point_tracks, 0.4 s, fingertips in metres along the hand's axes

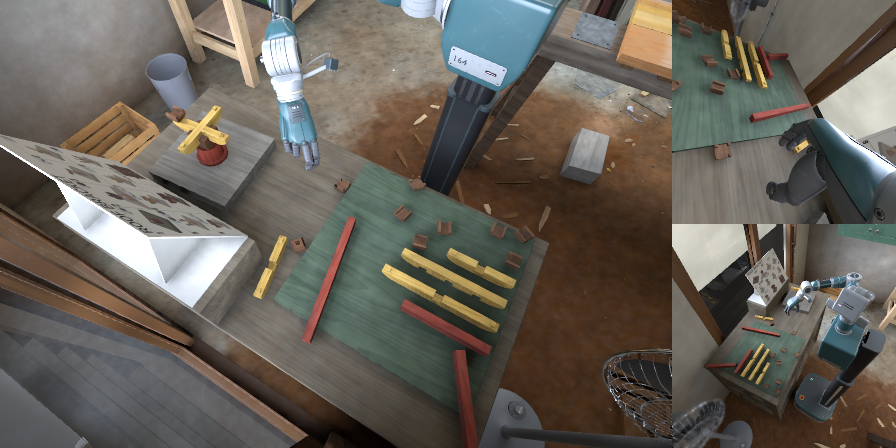R -69 -175 882, 0 47 88, 27 85 -45, 56, tips 15 11 125, 24 82 125, 6 83 125, -10 41 66, -22 39 60. Base. Camera 1707, 0 -47 -88
0: (303.0, 115.6, 0.776)
1: (303.2, 139.9, 0.899)
2: (310.7, 163.6, 0.864)
3 thumb: (0.015, 0.011, 0.125)
4 index: (0.024, 0.082, 0.125)
5 middle: (0.006, 0.083, 0.125)
6 ring: (-0.010, 0.041, 0.066)
7 little: (-0.022, 0.039, 0.060)
base: (0.000, 0.000, 0.000)

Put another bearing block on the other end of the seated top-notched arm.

0: (353.8, 138.9, 0.781)
1: (343.9, 160.9, 0.902)
2: (359.5, 183.1, 0.871)
7 little: (-0.021, 0.039, 0.060)
